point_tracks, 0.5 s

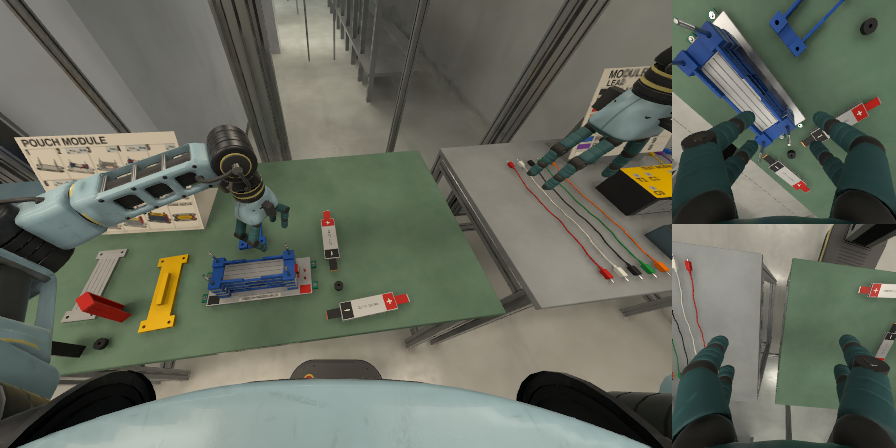R 440 -100 416, 0 58 82, -97 20 -14, 112, tips 19 -66 131, 19 66 131, -19 66 131, -19 -66 131. L -162 18 533, 1 59 81, 51 -70 50, 59, tips 19 38 131, 19 -38 131, -19 -38 131, -19 38 131. Base. Head 0 54. Camera 621, 0 -58 -81
0: (644.9, 103.8, 0.318)
1: (600.6, 163.4, 0.425)
2: (542.3, 175.4, 0.406)
3: (0.019, -0.066, 0.131)
4: (0.019, 0.066, 0.131)
5: (-0.019, 0.066, 0.131)
6: (-0.019, -0.066, 0.131)
10: (251.2, 196.3, 0.436)
11: (277.6, 219.2, 0.553)
12: (255.6, 243.2, 0.513)
13: (0.019, 0.038, 0.131)
14: (0.019, -0.038, 0.131)
15: (-0.019, -0.038, 0.131)
16: (-0.019, 0.038, 0.131)
base: (0.000, 0.000, 0.000)
head: (0.002, 0.950)

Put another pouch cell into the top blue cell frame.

0: (644.9, 103.9, 0.318)
1: (600.6, 163.5, 0.425)
2: (542.4, 175.5, 0.407)
10: (287.7, 183.0, 0.462)
11: (309.6, 210.5, 0.573)
12: (281.9, 225.8, 0.546)
